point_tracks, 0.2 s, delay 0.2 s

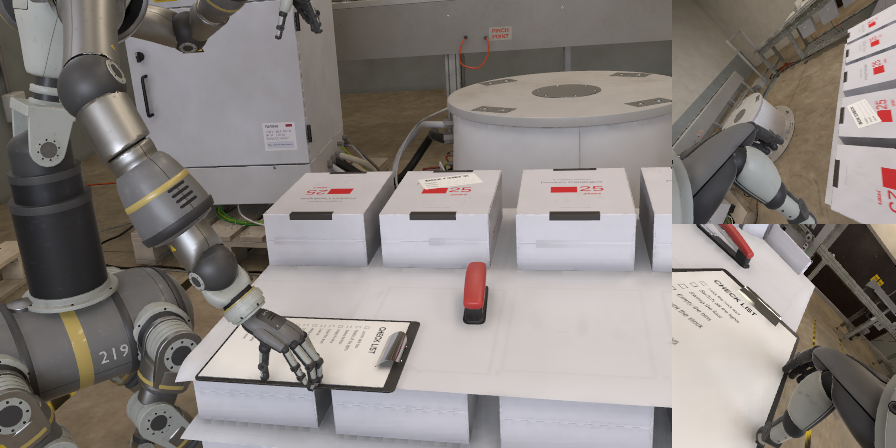R -69 228 1223, 9 94 32, 94 2 -33, 70, tips 12 -2 104, 17 81 105, 3 81 105, -11 81 102, -23 80 90. L -81 -415 1752, 9 94 33, -84 25 -48, 81, tips 13 10 103, 18 -89 104, 3 -89 105, -11 -90 102, -24 -88 86. Camera 1222, -9 -94 -33
0: (280.2, 301.9, 1.184)
1: (261.9, 372.1, 1.237)
2: (317.2, 377.0, 1.208)
3: (0.012, -0.002, 0.104)
4: (0.017, 0.081, 0.105)
5: (0.003, 0.081, 0.105)
6: (-0.011, 0.081, 0.102)
7: (-0.023, 0.080, 0.090)
10: (291.6, -27.2, 1.713)
11: (277.4, 33.9, 1.728)
12: (317.5, 27.6, 1.776)
13: (0.013, 0.010, 0.103)
14: (0.018, -0.089, 0.104)
15: (0.003, -0.089, 0.105)
16: (-0.011, -0.090, 0.102)
17: (-0.024, -0.088, 0.086)

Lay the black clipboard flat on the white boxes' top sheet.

0: (281.7, 299.2, 1.193)
1: (263.6, 368.9, 1.247)
2: (318.1, 373.7, 1.217)
3: (0.013, -0.002, 0.104)
4: (0.018, 0.081, 0.105)
6: (-0.011, 0.080, 0.102)
7: (-0.023, 0.081, 0.089)
10: (291.5, -26.7, 1.713)
11: (277.2, 34.3, 1.728)
12: (317.3, 28.1, 1.776)
